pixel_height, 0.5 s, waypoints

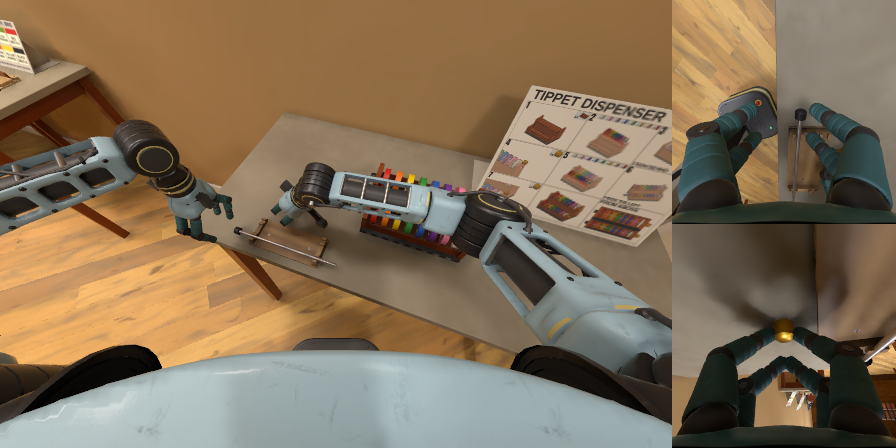R -138 513 367, -46 82 33, -58 0 -81, 15, tips 19 -15 130, 19 16 130, -19 7 129, -19 -3 130. L -290 454 281, 1 100 0, 35 0 94, 52, tips 19 34 131, 19 -34 131, -19 -34 131, -19 34 131. Base. Head 0 58. Camera 541, 0 85 53, 100 0 0

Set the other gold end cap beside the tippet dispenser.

R288197078496506507485t500526486i500462474m500465473r500534471 L213223086500500500501t500500500i500500500m500501500r500500501 B500500500
